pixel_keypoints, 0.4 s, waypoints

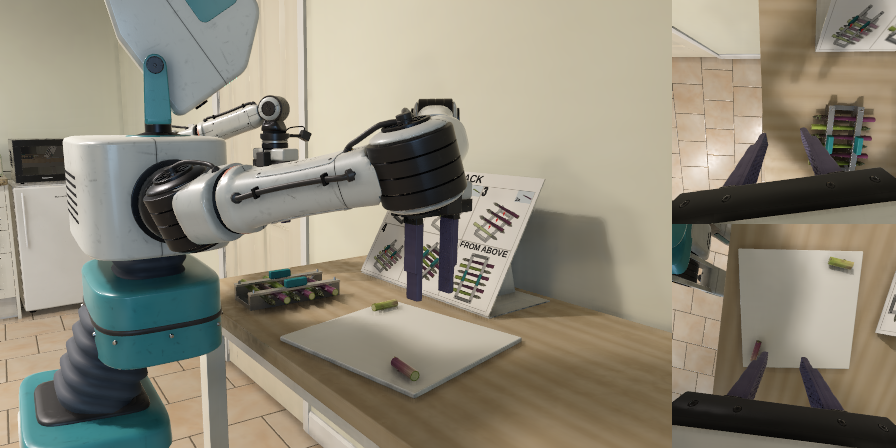R 147 100 880, 0 98 17, 80 -11 59, 59. L -145 -19 1386, 1 99 17, 66 12 -74, 60. Base. Camera 376, 0 -98 -18

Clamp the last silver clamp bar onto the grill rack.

done
